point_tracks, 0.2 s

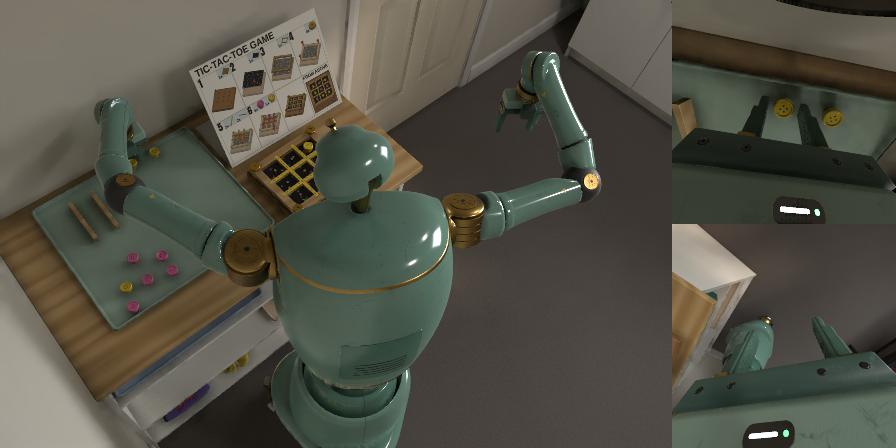R 474 -260 1584, -5 52 85, 100 -2 8, 75. L -577 -176 1669, -9 48 87, 79 -50 36, 40. Base. Camera 1386, 5 -53 -85
0: (527.3, 93.7, 1.482)
1: (495.0, 125.7, 1.581)
2: (529.8, 125.3, 1.588)
10: (120.6, 134.3, 1.564)
11: (139.7, 155.3, 1.680)
12: (120.2, 165.3, 1.658)
base: (0.000, 0.000, 0.000)

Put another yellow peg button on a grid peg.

10: (120.5, 134.6, 1.563)
11: (138.7, 156.1, 1.678)
12: (121.1, 165.1, 1.658)
